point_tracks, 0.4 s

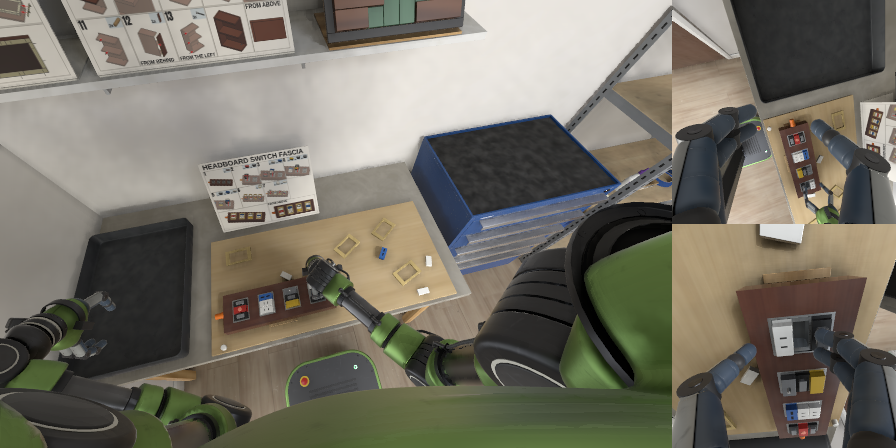R -77 212 961, -11 56 82, 24 82 -52, 64, tips 0 -40 146, 12 42 146, -12 40 146. L -523 225 599, -19 36 91, 9 -92 38, 59, tips 0 39 145, 12 -38 147, -12 -38 146. Base. Head -14 59. Camera 1010, 0 -51 -86
0: (315.4, 268.2, 0.863)
1: (311.4, 271.5, 0.983)
2: (316.0, 293.3, 0.940)
3: (0.000, -0.040, 0.146)
4: (0.012, 0.042, 0.146)
5: (-0.012, 0.040, 0.146)
10: (60.9, 322.6, 0.489)
11: (108.4, 305.4, 0.614)
12: (93.1, 343.2, 0.583)
13: (0.000, 0.039, 0.145)
14: (0.012, -0.038, 0.147)
15: (-0.012, -0.038, 0.146)
base: (0.000, 0.000, 0.000)
head: (-0.243, 1.029)

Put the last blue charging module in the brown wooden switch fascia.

0: (329.4, 253.6, 0.862)
1: (325.3, 258.0, 0.984)
2: (328.0, 279.4, 0.941)
4: (0.012, 0.039, 0.147)
5: (-0.012, 0.039, 0.146)
10: (60.8, 322.7, 0.489)
11: (108.3, 305.5, 0.614)
12: (93.0, 343.3, 0.583)
13: (0.000, 0.039, 0.146)
15: (-0.012, -0.038, 0.147)
head: (-0.240, 1.029)
